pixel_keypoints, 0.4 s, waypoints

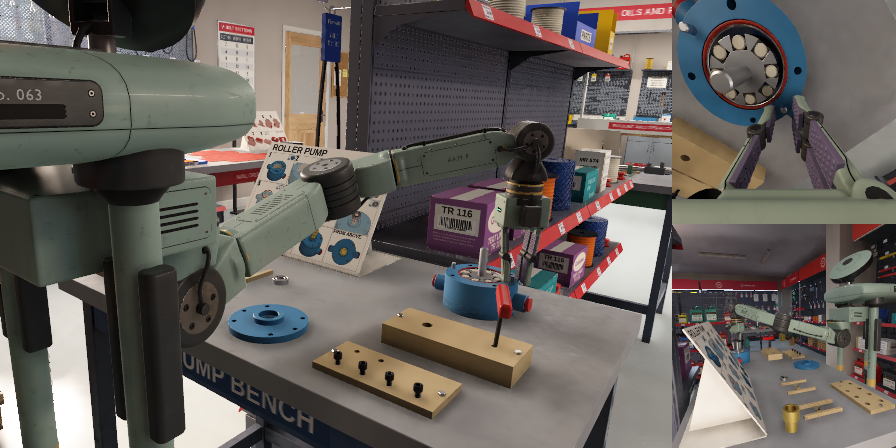R 336 91 987, -3 97 24, 100 1 8, 21. Base. Camera 399, 3 -97 -24

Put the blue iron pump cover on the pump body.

R683476499664569499687569499
